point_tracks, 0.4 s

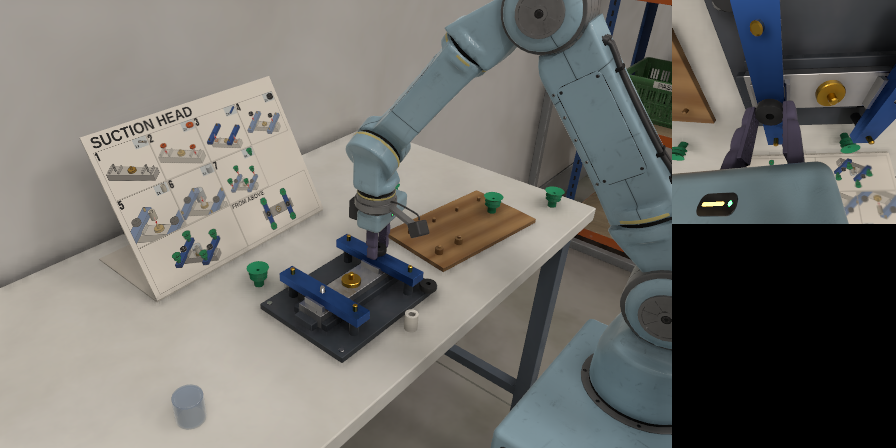R 66 45 1061, 0 85 53, -54 44 -72, 29. Base. Camera 1535, 0 -85 -53
0: (375.4, 188.3, 0.997)
1: (379.7, 242.7, 1.078)
2: (365.8, 256.0, 1.043)
base: (0.000, 0.000, 0.000)

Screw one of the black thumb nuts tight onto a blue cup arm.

0: (371.9, 185.4, 1.007)
1: (381.3, 245.7, 1.071)
2: (357.9, 246.2, 1.070)
